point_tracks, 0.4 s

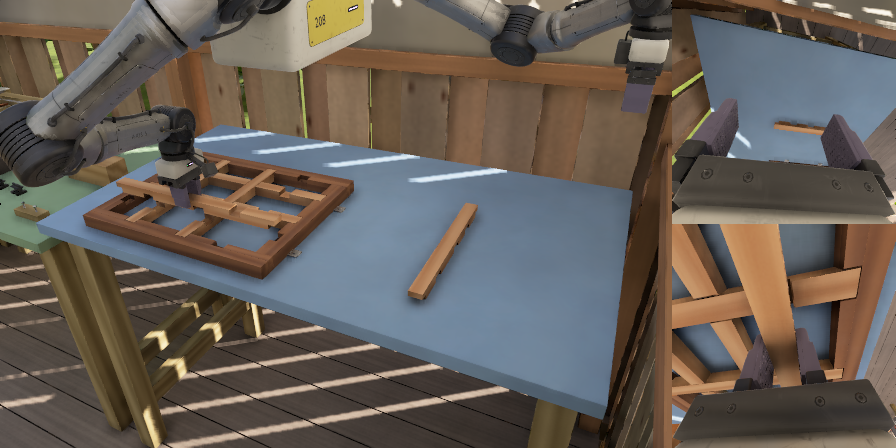R -329 -58 1177, 5 85 52, -47 48 -74, 27. L 535 -228 942, 5 85 52, -47 48 -74, 94. Camera 1465, -5 -85 -52
0: (175.9, 146.7, 1.115)
1: (194.1, 192.2, 1.194)
2: (179.7, 201.6, 1.159)
10: (653.2, 24.5, 0.879)
11: (633.8, 105.1, 0.899)
12: (636.9, 86.1, 0.984)

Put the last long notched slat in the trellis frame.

0: (177.3, 152.7, 1.120)
1: (191.3, 200.2, 1.190)
2: (185.2, 204.3, 1.175)
